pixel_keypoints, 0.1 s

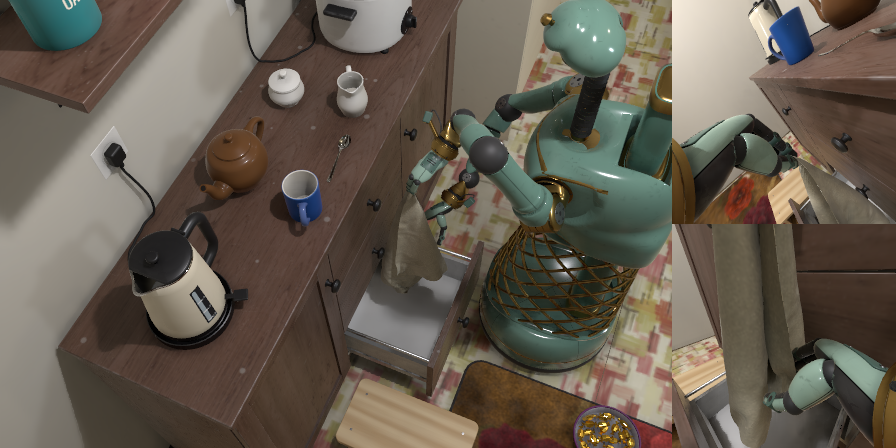R 264 48 1909, 0 98 22, -99 -3 13, 29, tips 13 18 104, 18 60 106, 3 60 105. L 179 -84 1615, -20 50 84, 58 -63 51, 0, tips 13 -35 105, 18 -43 106, 4 -37 105. Camera 2068, -10 -54 -84

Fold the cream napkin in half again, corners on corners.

R595461499600525499586524499t500505500i500495500m500496500 L590401500578440501571450499t500489496i499508497m499503498
